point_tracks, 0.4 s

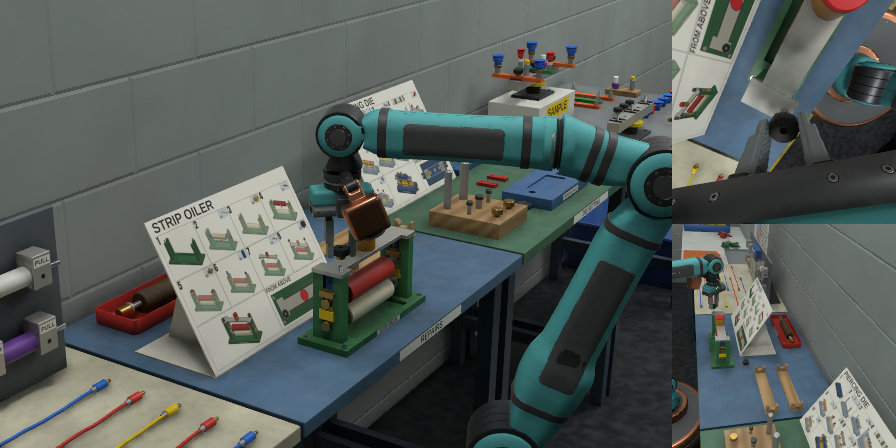R 9 47 1950, -1 94 34, 98 -6 18, 30. Base. Camera 1724, 0 -94 -34
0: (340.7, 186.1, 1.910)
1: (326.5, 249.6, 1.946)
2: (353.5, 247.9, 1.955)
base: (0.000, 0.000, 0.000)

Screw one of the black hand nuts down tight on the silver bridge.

0: (340.7, 191.0, 1.913)
1: (329.2, 254.2, 1.950)
2: (350.8, 252.8, 1.957)
